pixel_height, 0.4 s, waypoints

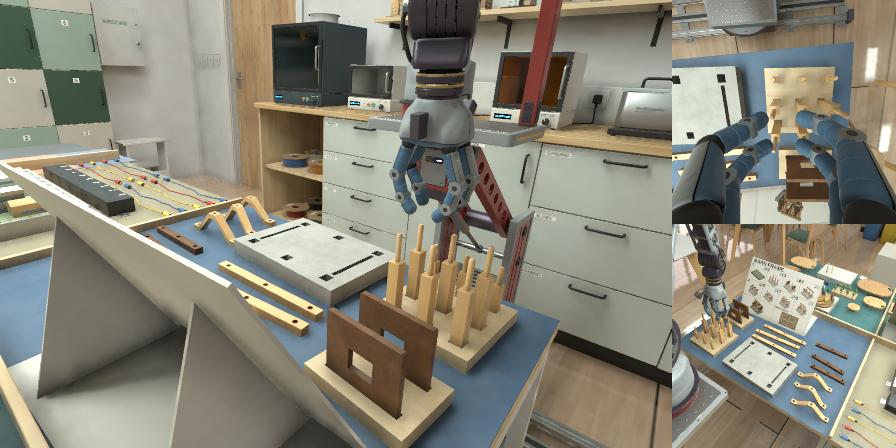R 142 172 534, 7 100 7, 72 0 -70, 29, tips 18 -24 147, 18 21 147, -18 21 147, -18 -21 147. Base. Camera 356, 1 36 93, 100 -3 0

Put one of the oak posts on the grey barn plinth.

R427224178529499471494t500503500i500499499m500499499r500501499
